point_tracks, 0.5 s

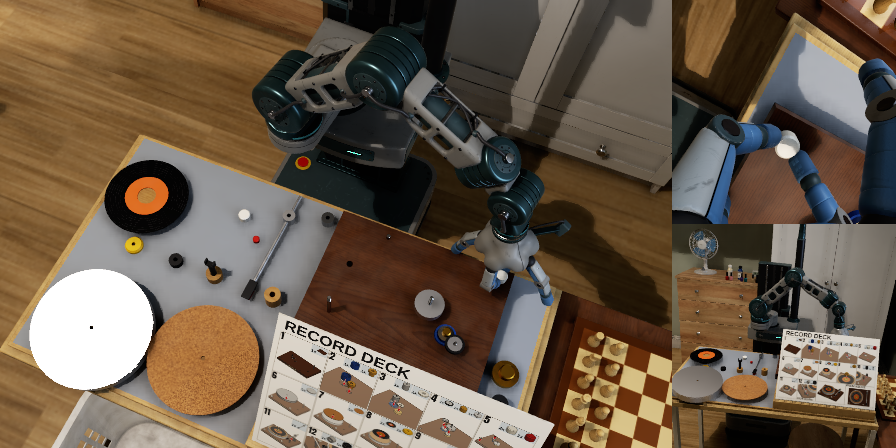R 315 93 1315, 11 52 84, -60 71 -36, 18, tips 0 -17 157, 97 0 156, 0 20 157, -98 0 156. Base. Camera 2053, 1 -45 -89
0: (506.1, 240.2, 1.213)
1: (505.1, 264.6, 1.322)
2: (494.8, 279.2, 1.308)
3: (0.000, -0.017, 0.157)
4: (0.097, 0.000, 0.156)
5: (0.000, 0.020, 0.157)
6: (-0.098, 0.000, 0.156)
base: (0.000, 0.000, 0.000)

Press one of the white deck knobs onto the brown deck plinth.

0: (506.1, 240.6, 1.215)
1: (503.2, 267.7, 1.320)
2: (496.8, 276.8, 1.312)
3: (0.000, -0.008, 0.153)
5: (0.000, 0.005, 0.150)
6: (-0.097, 0.000, 0.156)
